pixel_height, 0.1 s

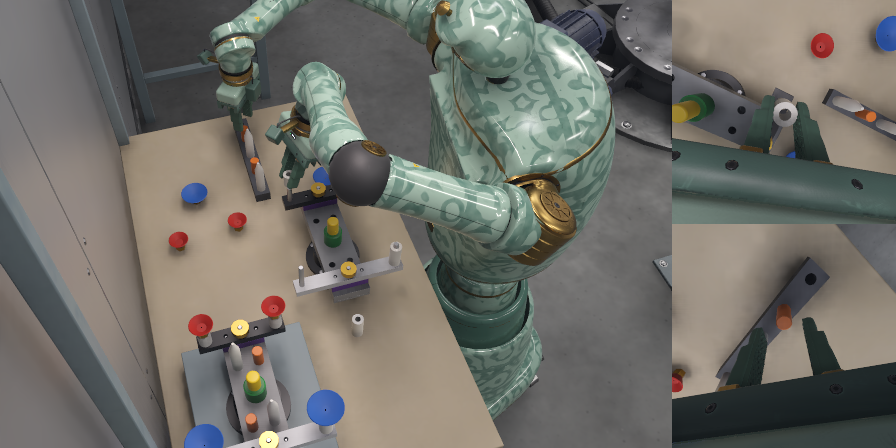R -198 1133 1124, 0 100 0, 36 0 93, 38. L -83 1065 898, -29 94 -18, -52 0 85, 20. Base. Camera 1223, 1 80 59, 100 -1 0

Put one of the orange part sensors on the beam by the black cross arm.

R242120083 L288177155500500500480
